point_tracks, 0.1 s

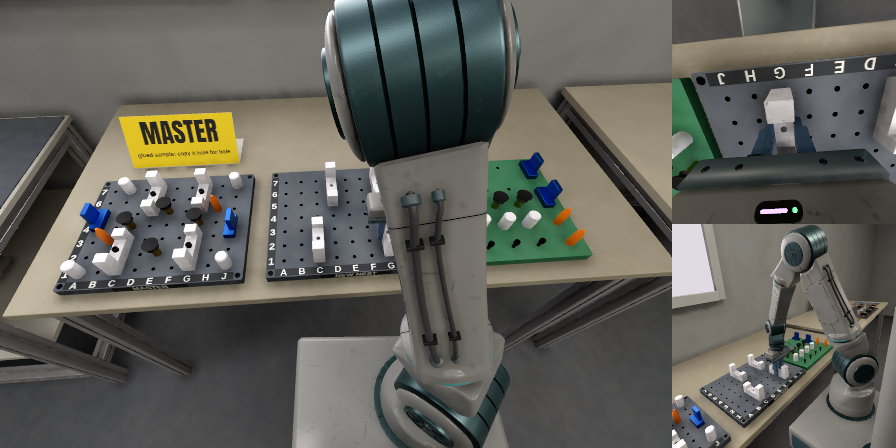R 120 21 718, 0 58 82, -100 5 -4, 26. Base. Head -1 54. Camera 644, 0 -58 -81
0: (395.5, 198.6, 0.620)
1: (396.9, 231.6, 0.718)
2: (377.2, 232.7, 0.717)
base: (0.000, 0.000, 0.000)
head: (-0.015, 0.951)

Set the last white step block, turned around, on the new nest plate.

0: (395.0, 200.5, 0.623)
1: (391.0, 233.3, 0.722)
2: (382.4, 233.8, 0.721)
head: (-0.017, 0.949)
